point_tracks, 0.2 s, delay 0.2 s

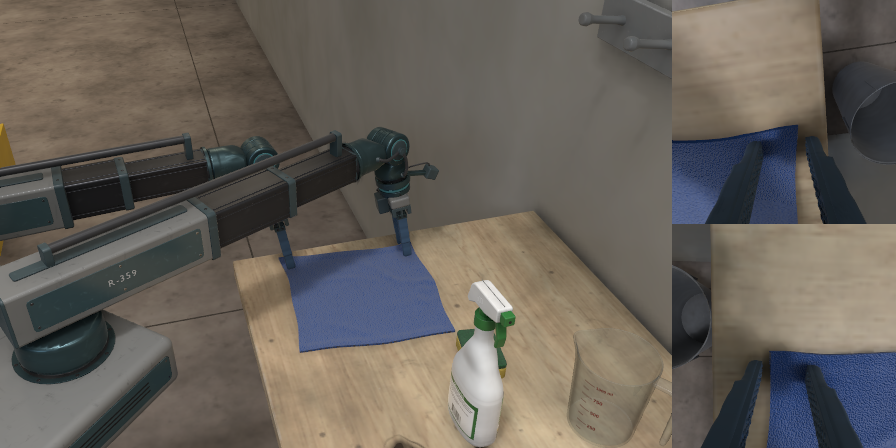R 143 42 1491, 19 81 56, 20 53 -83, 37. L -99 67 1457, 19 81 55, -22 -51 83, 36. Camera 880, -1 -83 -56
0: (394.8, 195.8, 1.424)
1: (398.9, 235.6, 1.515)
2: (406.3, 250.3, 1.468)
10: (273.4, 207.7, 1.391)
11: (285.1, 248.1, 1.481)
12: (289.5, 263.1, 1.434)

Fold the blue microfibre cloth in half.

0: (396.7, 197.7, 1.420)
1: (402.2, 240.8, 1.500)
2: (405.9, 248.1, 1.477)
10: (274.3, 209.9, 1.386)
11: (287.2, 253.4, 1.465)
12: (289.2, 260.5, 1.444)
